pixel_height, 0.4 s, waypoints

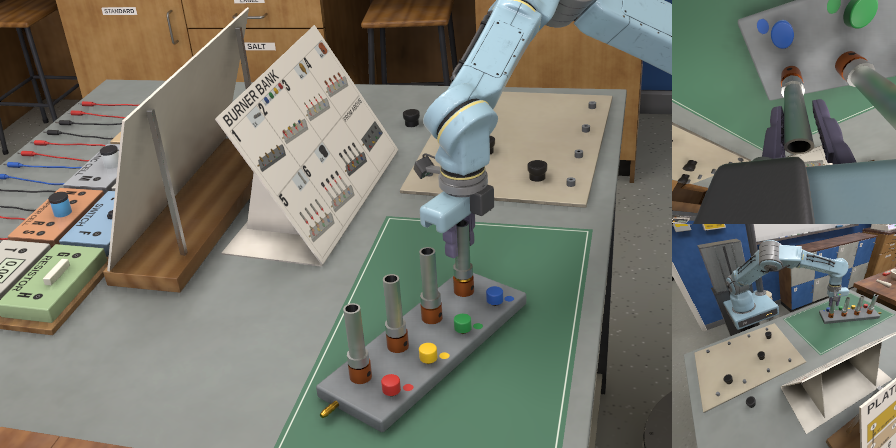R 110 747 1157, 0 100 0, -69 0 -73, 29. Base. Camera 860, -6 52 85, 99 11 0

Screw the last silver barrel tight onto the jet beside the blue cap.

R465237113500500500483 B500500500
